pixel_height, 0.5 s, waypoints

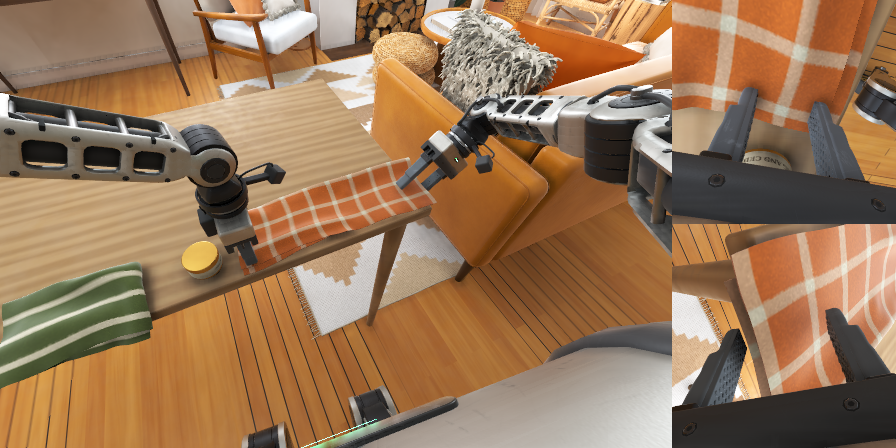R 164 468 455, -68 67 -31, -61 -74 -28, 64. L -162 448 287, 0 100 -1, 42 0 -91, 41. Base. Head -17 53. Camera 463, 0 80 61, 100 0 0

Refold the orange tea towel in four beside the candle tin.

R412185001500500500479 L246247015500500500500 B500500500 E501499
